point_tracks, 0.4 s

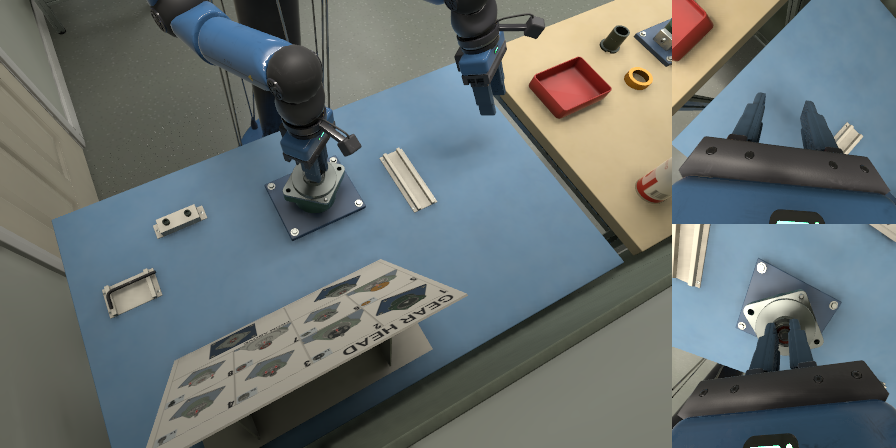R -36 -101 748, 9 46 88, -45 81 -38, 17. L 307 -245 793, 44 58 69, -48 80 -37, 47. Base. Camera 763, 3 -40 -92
0: (305.6, 124.8, 0.642)
1: (320.4, 161.0, 0.755)
2: (310.9, 176.3, 0.741)
10: (479.6, 44.0, 0.710)
11: (485.6, 110.0, 0.780)
12: (497.1, 86.4, 0.805)
base: (0.000, 0.000, 0.000)

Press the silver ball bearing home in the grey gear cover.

0: (305.8, 123.7, 0.638)
1: (323.4, 155.2, 0.756)
2: (307.7, 180.4, 0.733)
10: (480.2, 45.2, 0.710)
11: (486.0, 111.1, 0.780)
12: (497.5, 87.5, 0.805)
